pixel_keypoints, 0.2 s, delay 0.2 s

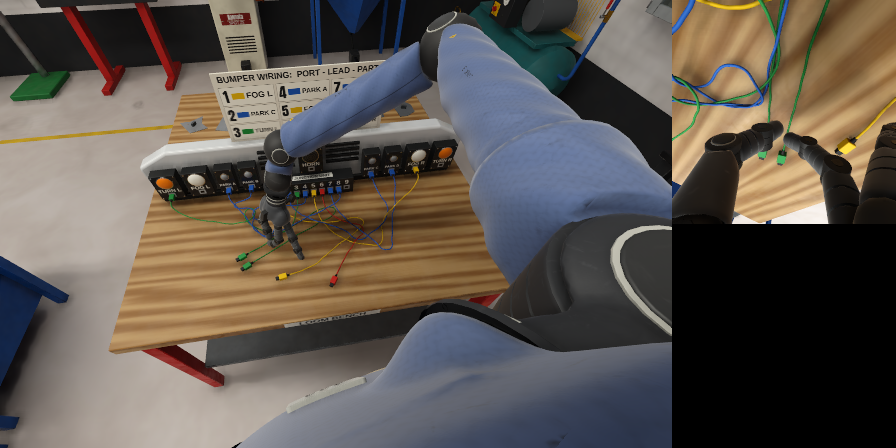R -217 45 1006, -22 65 73, 73 61 -32, 57, tips 0 -12 177, 15 125 157, -15 10 178. Base. Head -30 53. Camera 1752, 0 -60 -80

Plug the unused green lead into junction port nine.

R416499482405531471428545483t500499500i500503497m500500500
